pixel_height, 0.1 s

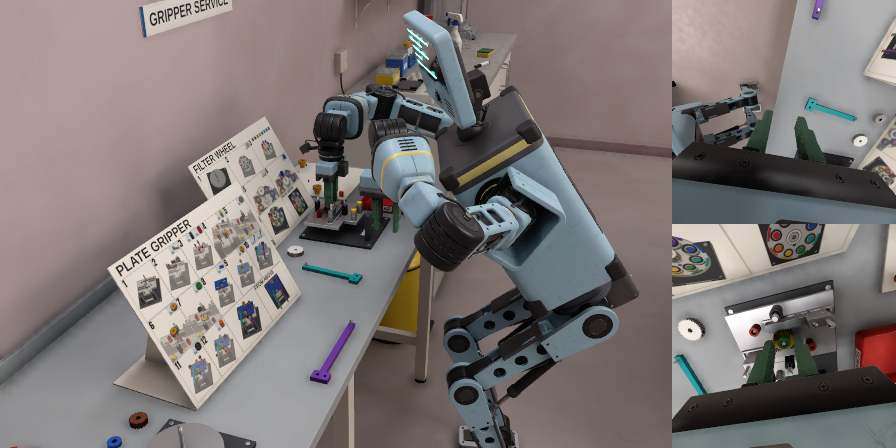R -23 743 1659, -1 100 0, 34 0 94, 27. L 104 656 1323, 1 100 -1, -94 1 34, 32. Base. Camera 828, -1 44 90, 100 1 0

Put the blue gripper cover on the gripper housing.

R330191108 L385224172
